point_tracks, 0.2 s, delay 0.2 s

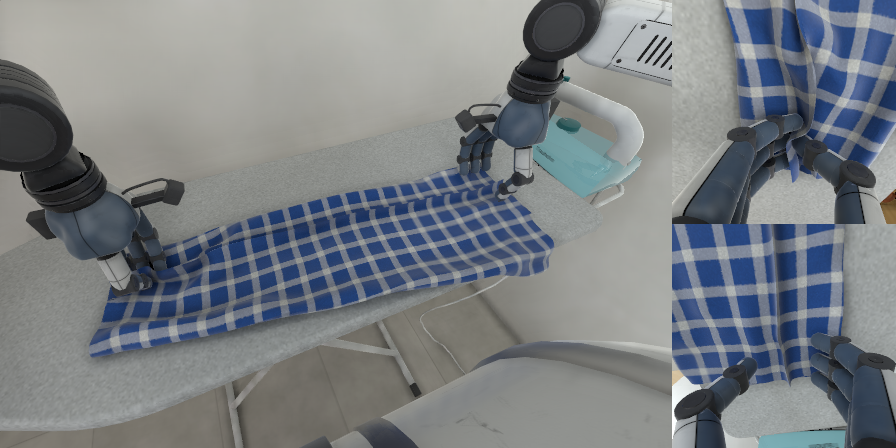R 262 -80 532, 0 67 75, -28 -72 64, 56, tips 0 -37 145, 23 36 147, 0 36 147, -23 36 147. L -267 65 429, -1 66 75, 35 71 -62, 0, tips 0 17 143, 23 9 143, 0 0 146, -23 4 142. Camera 1263, 0 -66 -75
0: (519.1, 110.9, 0.442)
1: (501.8, 190.8, 0.508)
2: (475.4, 163.4, 0.556)
3: (0.000, -0.037, 0.145)
4: (0.023, 0.036, 0.147)
5: (0.000, 0.036, 0.147)
6: (-0.023, 0.036, 0.147)
10: (90.7, 210.1, 0.339)
11: (141.3, 275.9, 0.423)
12: (141.8, 264.3, 0.435)
13: (0.000, 0.017, 0.143)
14: (0.023, 0.009, 0.143)
15: (0.000, 0.000, 0.146)
16: (-0.023, 0.004, 0.142)

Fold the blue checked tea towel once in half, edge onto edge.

0: (513.7, 116.4, 0.453)
1: (498.7, 194.3, 0.517)
2: (472.4, 167.4, 0.566)
10: (92.1, 211.5, 0.341)
11: (142.2, 276.8, 0.425)
12: (142.6, 265.3, 0.437)
13: (0.000, 0.006, 0.139)
14: (0.023, 0.009, 0.142)
15: (0.000, 0.009, 0.142)
16: (-0.023, 0.004, 0.143)
